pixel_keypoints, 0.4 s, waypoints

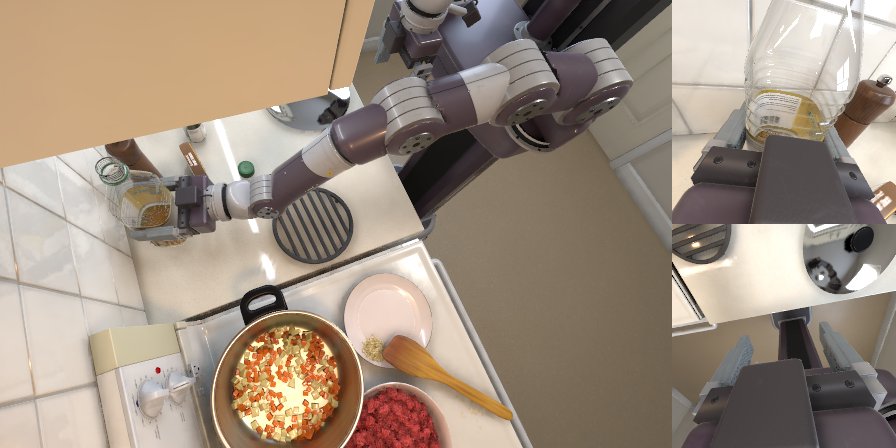R 111 -280 636, -16 33 93, -37 -89 25, 94. L -344 -23 593, -99 12 -3, -12 -94 31, 81. Camera 706, 16 -33 -93

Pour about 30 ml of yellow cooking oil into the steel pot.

R581196500569316500544246500 L374453443304430441302505445
